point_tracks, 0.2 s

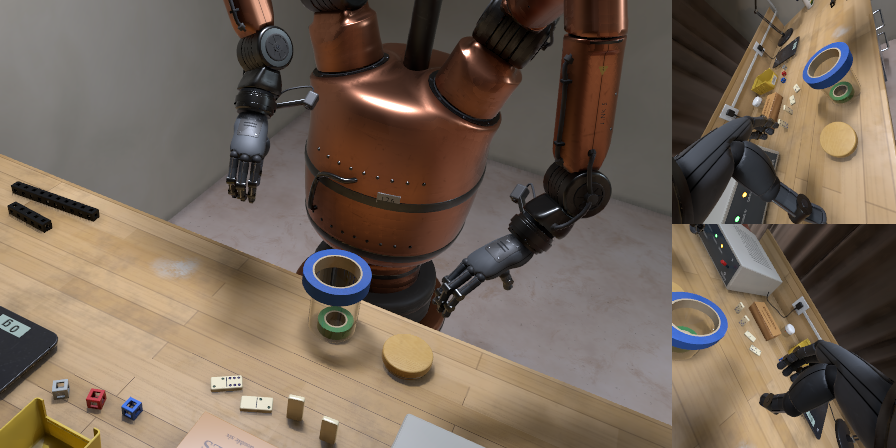R -134 -58 1005, -12 83 55, -11 54 -84, 37, tips 13 14 105, 17 65 105, 4 64 105, -10 64 102. L 204 108 934, -11 79 60, 91 -16 37, 81, tips 13 22 96, 18 -101 97, 3 -101 98, -11 -102 95. Camera 1562, 11 -79 -60
0: (255.0, 117.6, 0.939)
1: (255.4, 178.0, 1.029)
2: (247.4, 195.6, 0.981)
3: (0.013, 0.014, 0.105)
4: (0.017, 0.065, 0.105)
5: (0.004, 0.064, 0.105)
6: (-0.010, 0.064, 0.102)
10: (493.2, 232.2, 0.862)
11: (499.9, 288.7, 0.953)
12: (443.6, 302.3, 0.915)
13: (0.013, 0.022, 0.096)
14: (0.018, -0.101, 0.097)
15: (0.003, -0.101, 0.098)
16: (-0.011, -0.102, 0.095)

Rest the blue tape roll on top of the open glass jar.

done
